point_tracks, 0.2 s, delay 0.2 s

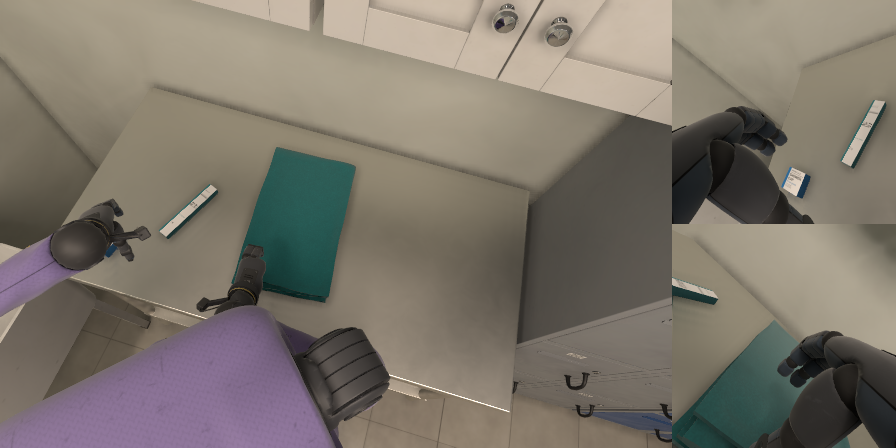R -205 111 984, -1 12 99, 21 -97 12, 65, tips 17 0 106, 26 81 107, 7 81 107. L -427 20 794, -7 42 91, 49 81 -34, 83, tips 17 11 104, 26 -92 107, 7 -92 107. Camera 1034, 7 -42 -91
0: (240.8, 267.8, 0.865)
1: (247.5, 285.5, 0.979)
2: (255.7, 251.3, 0.989)
3: (0.017, 0.000, 0.106)
4: (0.026, 0.081, 0.107)
5: (0.007, 0.081, 0.107)
10: (90.2, 205.2, 0.685)
11: (127.8, 254.6, 0.776)
12: (112.0, 212.4, 0.811)
13: (0.017, 0.011, 0.104)
14: (0.026, -0.092, 0.107)
15: (0.007, -0.092, 0.107)

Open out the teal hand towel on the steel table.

0: (239.8, 269.2, 0.866)
1: (246.7, 286.8, 0.979)
2: (255.2, 252.7, 0.990)
10: (90.4, 205.3, 0.685)
11: (127.9, 254.6, 0.776)
12: (112.1, 212.4, 0.811)
